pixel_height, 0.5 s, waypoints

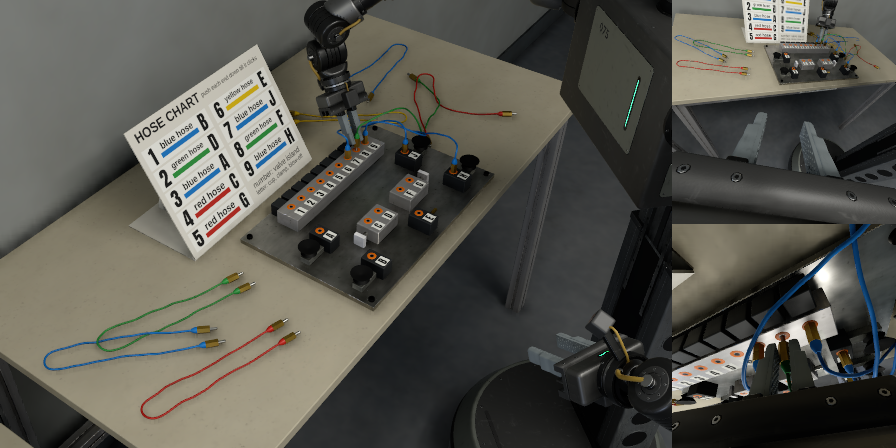R 57 1157 1588, 32 87 -38, 76 0 64, 13. L 310 903 751, -44 50 75, 86 0 50, 40. Base. Camera 1232, 1 67 74, 100 -1 0

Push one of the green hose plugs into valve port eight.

R353142062500500500487 L550348329 B500500500
